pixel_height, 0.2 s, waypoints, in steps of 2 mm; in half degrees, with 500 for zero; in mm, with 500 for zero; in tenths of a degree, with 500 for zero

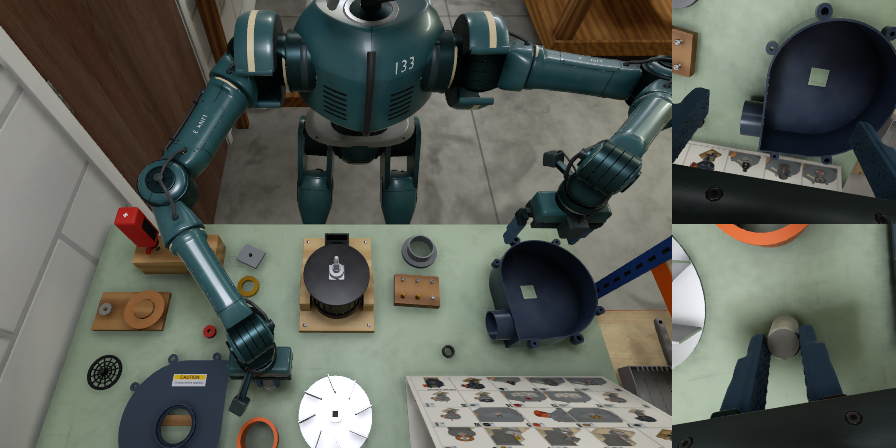R -143 830 110, 0 99 -17, -100 0 1, 23. L 384 643 338, 0 100 0, 100 0 -2, 110. Base. Camera 1635, -1 87 50, 100 1 0

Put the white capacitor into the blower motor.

R266379405500500500489 L540236496 B500500500
